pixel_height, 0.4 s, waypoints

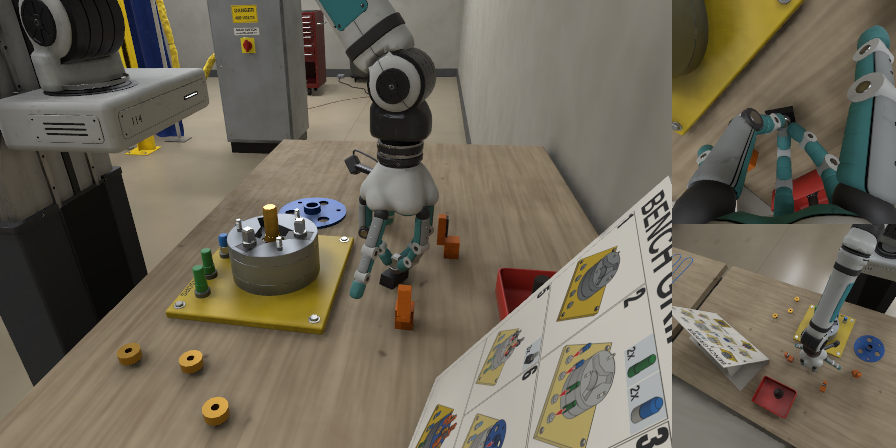R 76 354 572, 0 100 0, 96 0 -30, 8, tips 0 -11 145, 106 -34 136, 7 9 146, -7 10 146, -102 -33 139. Base. Camera 392, -2 46 89, 100 4 0

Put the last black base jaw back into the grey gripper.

R396252046500500500492t500515490i494502505m491490492r510487491l501501501
